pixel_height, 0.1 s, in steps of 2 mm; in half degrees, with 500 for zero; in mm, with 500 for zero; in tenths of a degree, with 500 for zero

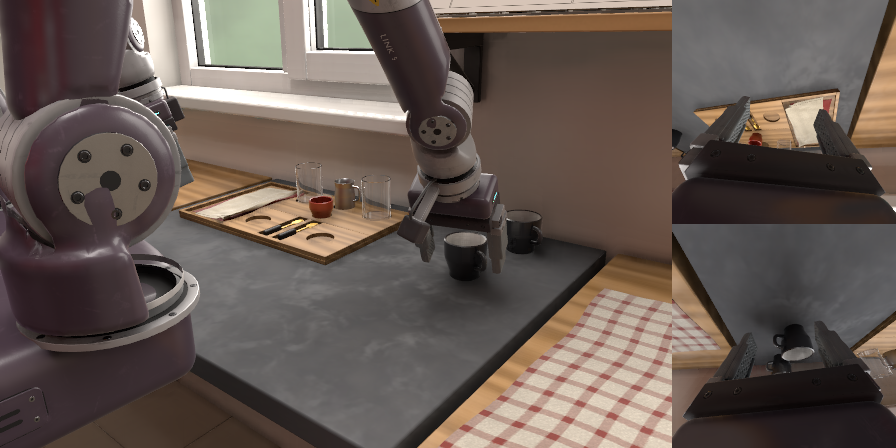R 151 300 694, 21 89 40, -89 0 46, 82. L -276 241 951, 25 96 11, -43 1 90, 90. Base. Camera 1161, -1 34 94, 100 4 0

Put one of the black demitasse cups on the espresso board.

R459251424505495498500 L156166464502512495503 B500500500
